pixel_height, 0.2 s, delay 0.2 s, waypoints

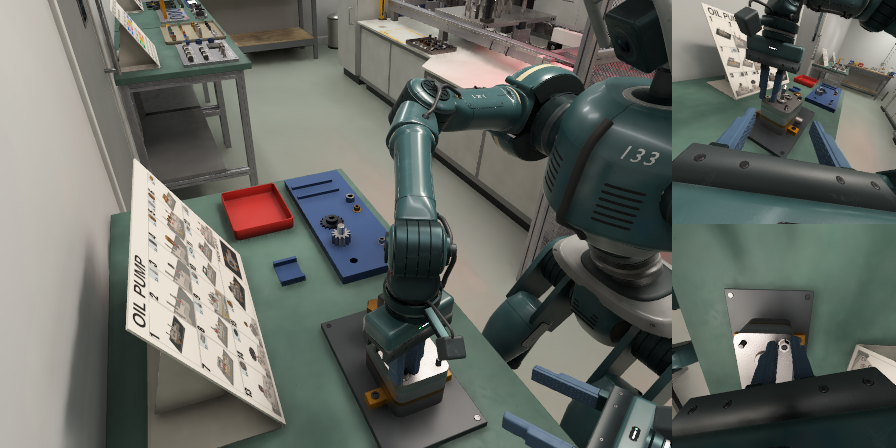R 84 528 405, 0 100 -1, -81 -1 -59, 19. L 222 493 333, -75 13 65, 66 1 75, 75. Base. Camera 631, -1 57 82, 100 2 0

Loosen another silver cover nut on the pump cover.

R403368103500516500487 L527398138500499500500 B500500500
